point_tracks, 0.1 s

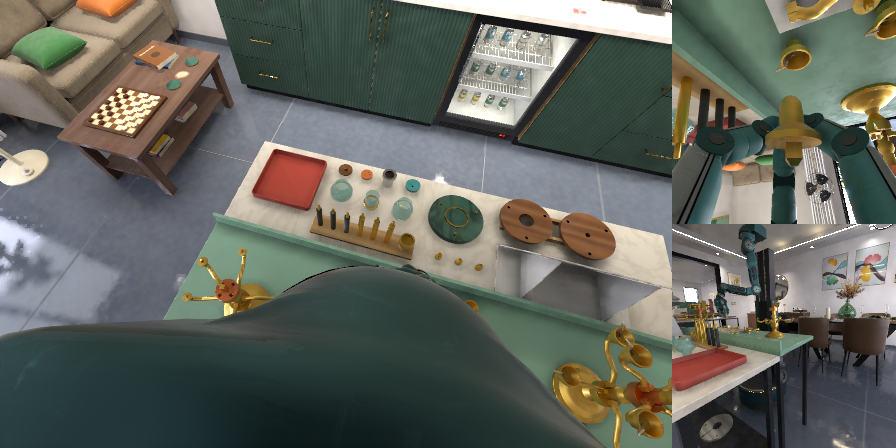R 113 159 800, -55 11 83, -81 20 -56, 9, tips 0 -8 153, 8 5 154, -18 11 153. Base. Camera 1719, 0 -46 -89
0: (409.3, 283.8, 0.700)
1: (380.0, 279.4, 0.808)
2: (372.4, 282.7, 0.792)
3: (0.000, -0.008, 0.153)
4: (0.008, 0.005, 0.154)
5: (-0.018, 0.011, 0.153)
base: (0.000, 0.000, 0.000)

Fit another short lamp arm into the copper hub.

0: (404.3, 279.8, 0.700)
1: (373.7, 277.6, 0.803)
2: (368.6, 280.2, 0.792)
3: (0.000, -0.004, 0.151)
4: (0.004, 0.003, 0.152)
5: (-0.018, 0.010, 0.153)
